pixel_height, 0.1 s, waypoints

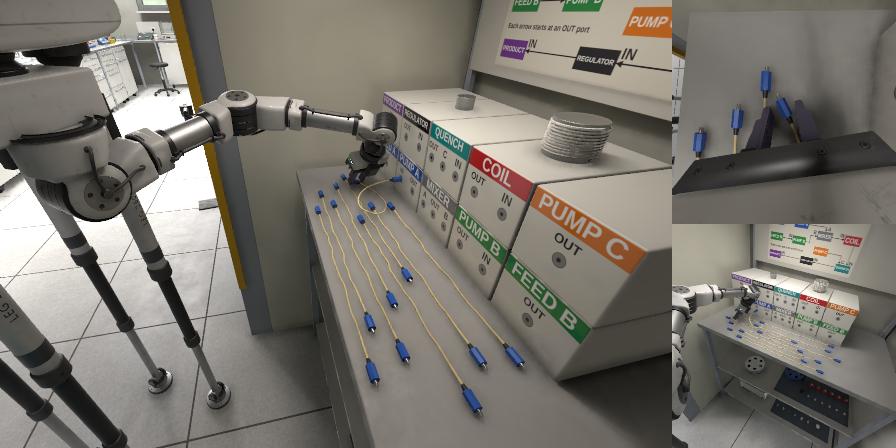R 63 436 892, -26 85 46, 87 0 49, 31. Base. Camera 454, 0 56 83, 100 0 0

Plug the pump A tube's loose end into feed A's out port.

R355178019500500500488 B500500500
